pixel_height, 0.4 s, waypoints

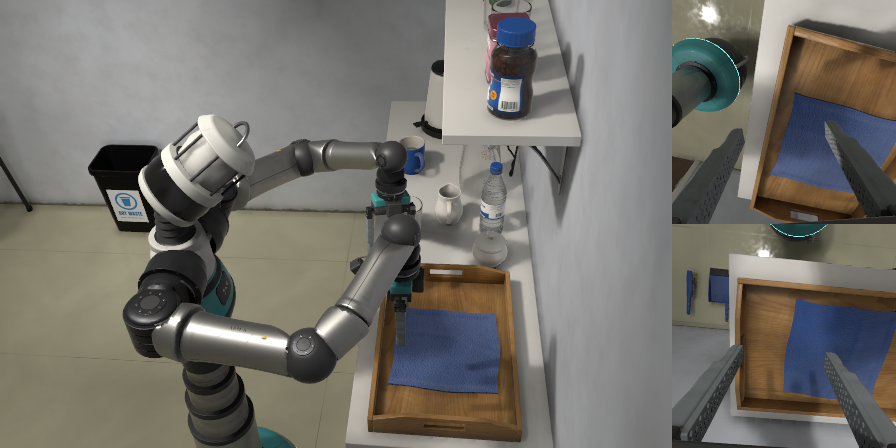R 59 1049 971, 0 100 0, 13 0 99, 80. L 50 1101 1254, -5 98 -19, 98 8 18, 80. Camera 1285, -4 63 77, 100 7 0

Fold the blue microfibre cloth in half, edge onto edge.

R402322236 L397252179521541491500
